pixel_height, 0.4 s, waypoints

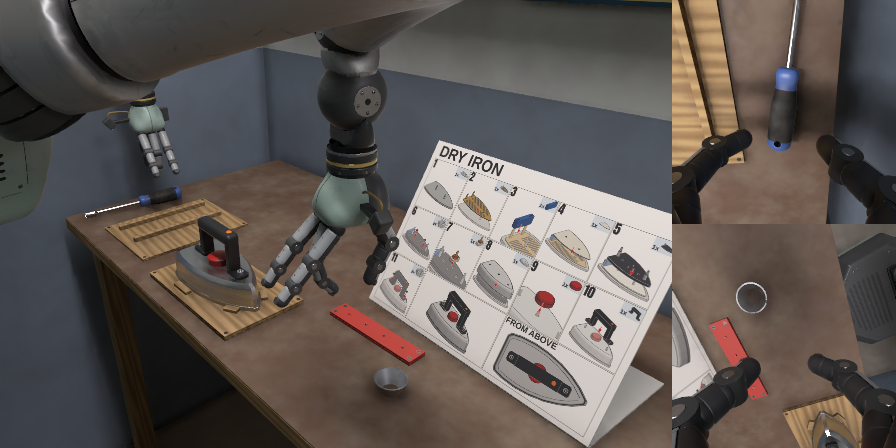R 17 370 619, 0 100 0, -91 0 -42, 36, tips 0 -28 145, 23 102 130, 0 26 146, -23 102 129. L -446 449 1290, 0 100 0, -57 0 82, 49, tips 0 34 144, 23 -102 129, 0 -33 147, -23 -99 132. Base. Camera 550, 0 43 90, 100 1 0

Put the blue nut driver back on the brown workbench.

done
